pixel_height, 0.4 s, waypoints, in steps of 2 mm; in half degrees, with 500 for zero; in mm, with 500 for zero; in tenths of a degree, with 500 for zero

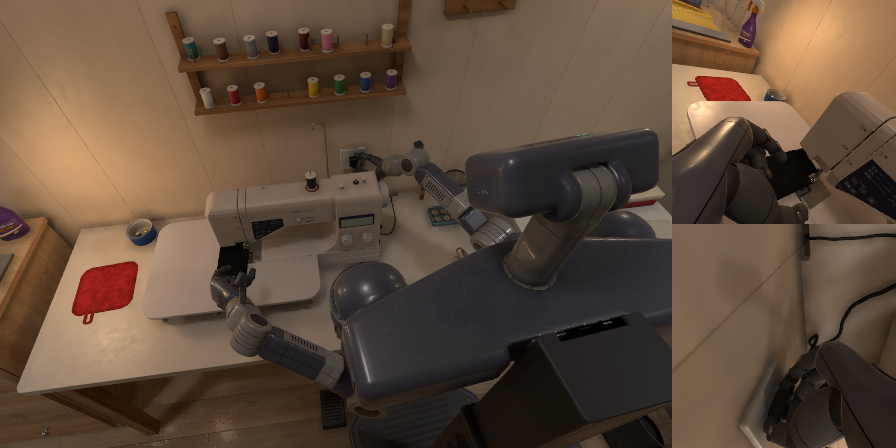R 42 818 949, -79 -1 61, 1 100 2, 14, tips 16 25 124, 16 71 124, 6 35 102, -8 68 119, -22 42 51. L -276 797 516, 16 47 87, 98 -1 -17, 32, tips 16 -14 125, 15 -79 126, 7 -44 74, -10 -41 66, -22 -39 59. Base. Camera 1749, -3 77 64, 100 4 0

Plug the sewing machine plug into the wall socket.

R356161464499500500510t500491500i499508501m500500496r499492494l500499501 L238270476500500500501t500500500i500500500m500500500r500500500l500500500 B500500500
